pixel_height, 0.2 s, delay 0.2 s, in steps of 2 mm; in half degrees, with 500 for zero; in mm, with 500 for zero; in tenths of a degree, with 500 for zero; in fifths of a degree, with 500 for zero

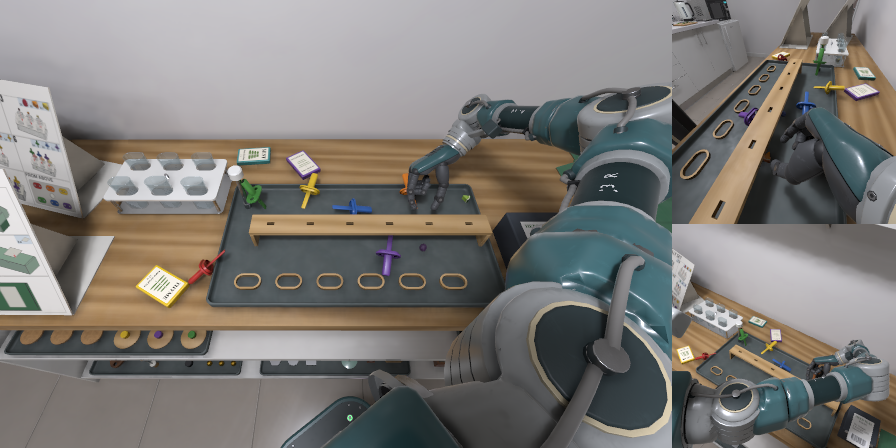R 203 536 435, -2 80 -60, -100 -1 3, 18, tips 15 24 124, 15 70 126, 7 44 74, -10 40 66, -21 39 59. Base. Head -34 54. Camera 1481, 0 82 58, 100 0 0

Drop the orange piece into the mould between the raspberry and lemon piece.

R421211463498507500500t500500500i499499500m500500499r500500499l500500500
